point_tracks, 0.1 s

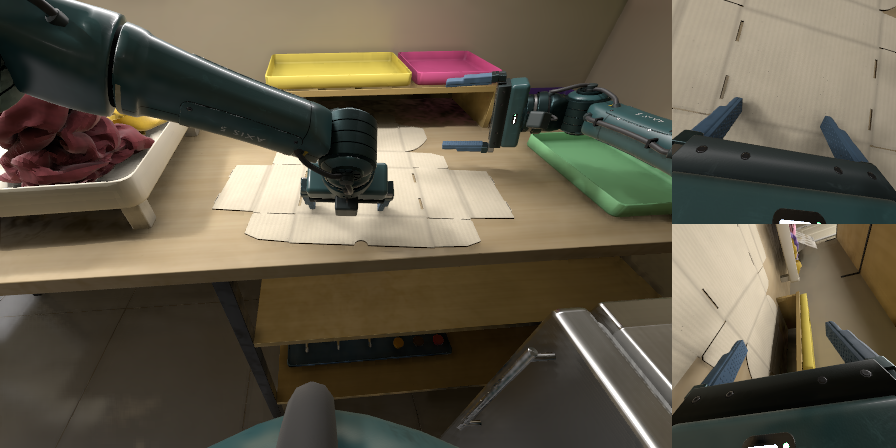R 222 -210 575, -92 -10 37, -16 -77 -61, 110. L 19 -37 524, 3 23 97, 100 3 -3, 110. Base. Head -4 42. Camera 342, 0 -74 -67
0: (521.3, 112.6, 0.531)
1: (447.4, 146.1, 0.615)
2: (452.5, 78.9, 0.535)
10: (346.3, 176.3, 0.407)
11: (382.5, 203.3, 0.522)
12: (308.9, 201.4, 0.526)
base: (0.000, 0.000, 0.000)
head: (-0.071, 0.732)

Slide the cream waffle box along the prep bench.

10: (346.2, 178.5, 0.410)
11: (382.3, 204.8, 0.524)
12: (309.0, 203.0, 0.528)
